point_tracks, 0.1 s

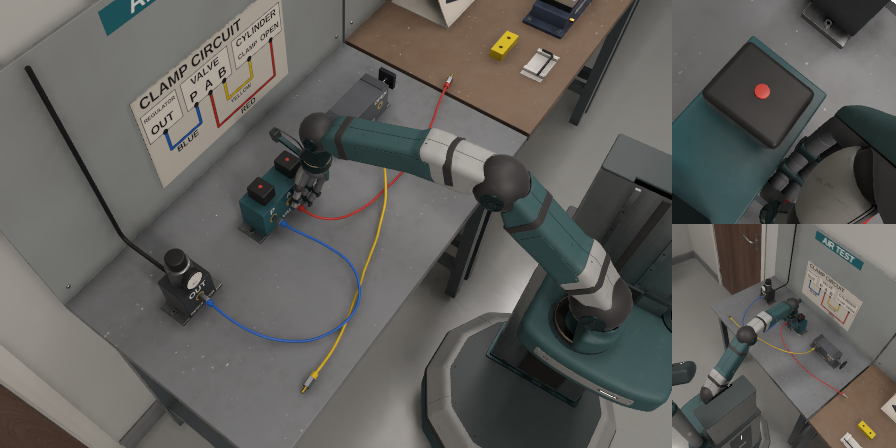R -85 -48 1428, -45 78 44, 47 -21 86, 9, tips 12 34 123, 19 59 125, 3 58 125. Base. Camera 1238, -1 -53 -85
0: (320.8, 156.9, 1.375)
1: (293.1, 202.6, 1.415)
2: (300.0, 200.2, 1.440)
3: (0.012, 0.034, 0.123)
4: (0.019, 0.059, 0.125)
5: (0.003, 0.058, 0.125)
base: (0.000, 0.000, 0.000)

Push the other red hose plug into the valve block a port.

0: (316.4, 155.9, 1.376)
1: (289.8, 201.1, 1.420)
2: (294.6, 199.5, 1.437)
3: (0.022, 0.068, 0.107)
4: (0.020, 0.036, 0.114)
5: (0.005, 0.044, 0.119)
